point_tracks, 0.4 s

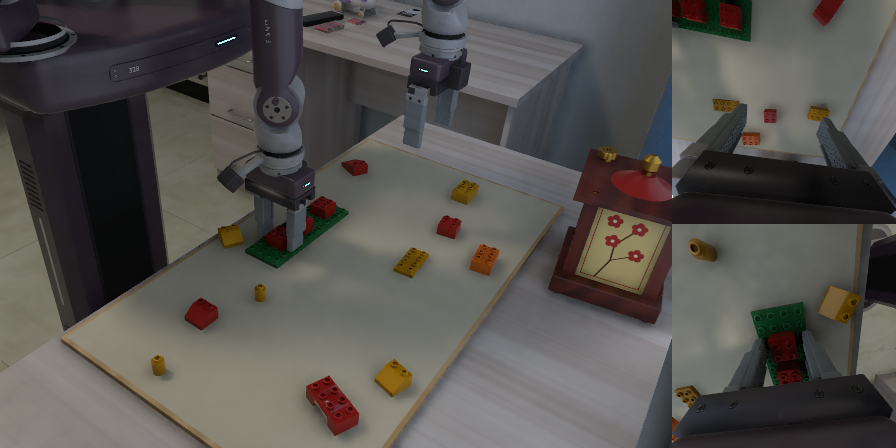R -87 15 939, -5 82 57, -82 -36 45, 49. L 149 -155 968, -5 82 57, 58 -44 69, 94. Base. Camera 583, 5 -82 -57
0: (278.9, 165.3, 0.871)
1: (296.5, 241.2, 0.924)
2: (262.1, 224.8, 0.954)
10: (439.3, 52.8, 0.900)
11: (444.2, 115.2, 1.007)
12: (410.2, 138.4, 0.929)
base: (0.000, 0.000, 0.000)

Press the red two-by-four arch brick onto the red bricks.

0: (279.5, 152.3, 0.859)
1: (297.5, 229.8, 0.912)
2: (262.6, 213.7, 0.943)
10: (439.3, 52.8, 0.900)
11: (444.3, 115.2, 1.007)
12: (410.2, 138.5, 0.929)
